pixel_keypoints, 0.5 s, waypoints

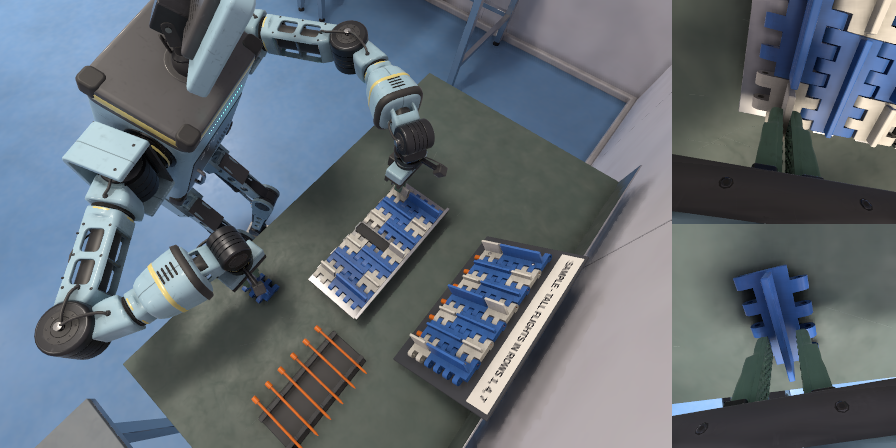R -219 139 949, 0 43 90, -61 72 -34, 24. L 177 -104 1019, 1 43 90, -66 68 -32, 5. Base. Camera 962, -1 -43 -90

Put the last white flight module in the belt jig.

R403556502417575498411584506 L570405502558449500567436504
